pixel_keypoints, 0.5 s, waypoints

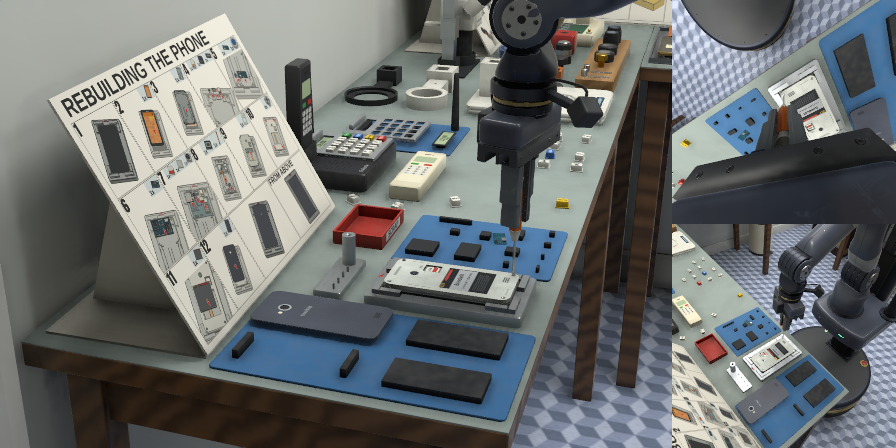R 199 -12 1138, 1 92 39, -57 33 -75, 13. Base. Camera 537, -2 -92 -39

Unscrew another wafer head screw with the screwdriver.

R684320498684473492671478505 B500500500
